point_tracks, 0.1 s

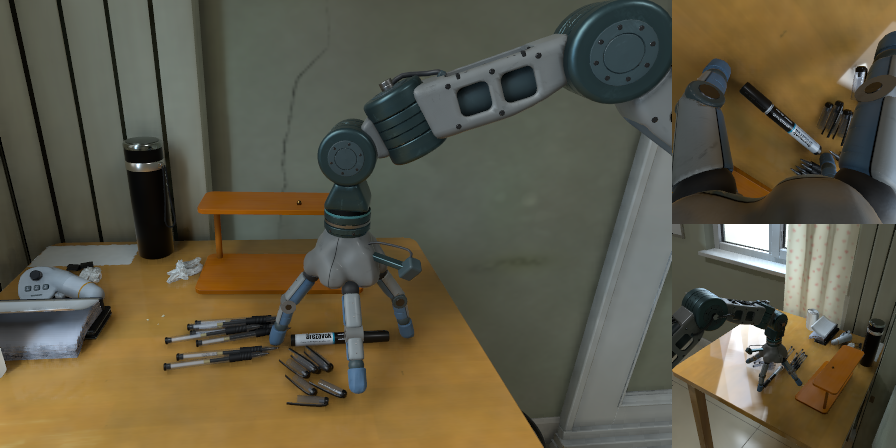R 10 153 670, -3 92 39, -99 2 -12, 160, tips 0 -93 157, 124 0 138, 0 93 157, -124 0 138. Camera 422, 3 -92 -39
0: (344.9, 254.7, 0.623)
1: (403.7, 326.9, 0.681)
2: (278.1, 333.5, 0.658)
3: (0.000, -0.093, 0.157)
4: (0.124, 0.000, 0.138)
5: (0.000, 0.093, 0.157)
6: (-0.124, 0.000, 0.138)

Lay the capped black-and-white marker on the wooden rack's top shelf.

0: (345.5, 257.0, 0.624)
1: (404.1, 329.0, 0.682)
2: (278.7, 335.6, 0.659)
5: (0.000, 0.094, 0.157)
